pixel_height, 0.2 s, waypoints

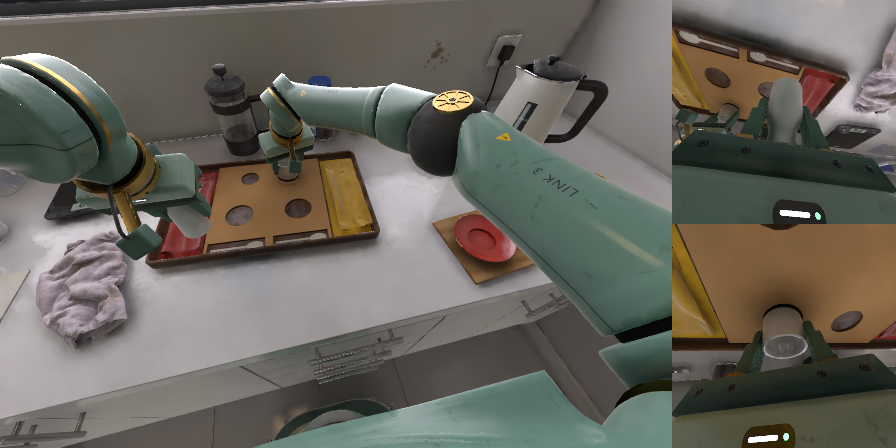R -127 407 509, -19 93 33, -87 0 -49, 52. L -234 290 252, -7 92 38, -98 0 -19, 43. Base. Head -12 52. Camera 449, 0 79 62, 100 0 0

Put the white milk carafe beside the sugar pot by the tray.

R286166040500500500490 L186210160500500500490 B500500500 E500500
